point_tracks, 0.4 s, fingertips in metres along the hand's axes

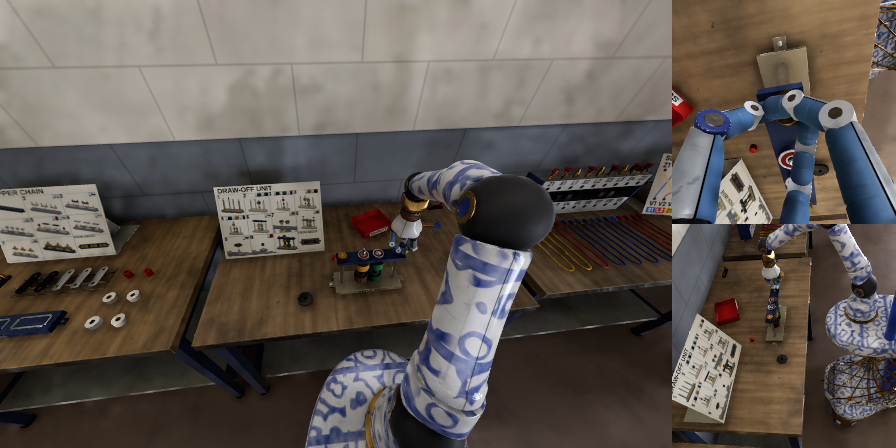R 216 84 759, -1 73 68, -56 56 -61, 21, tips 0 -15 145, 10 -16 135, 18 12 129. Base. Camera 1621, 0 -73 -68
0: (406.8, 221.8, 0.677)
1: (401.1, 244.1, 0.772)
2: (396.5, 251.7, 0.747)
3 thumb: (0.000, -0.015, 0.145)
4 index: (0.010, -0.016, 0.135)
5 middle: (0.018, 0.012, 0.129)
base: (0.000, 0.000, 0.000)

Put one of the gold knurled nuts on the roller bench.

0: (406.8, 220.9, 0.677)
1: (399.9, 245.3, 0.765)
2: (397.6, 249.0, 0.753)
3 thumb: (0.000, -0.007, 0.142)
4 index: (0.004, 0.003, 0.142)
5 middle: (-0.008, 0.006, 0.145)
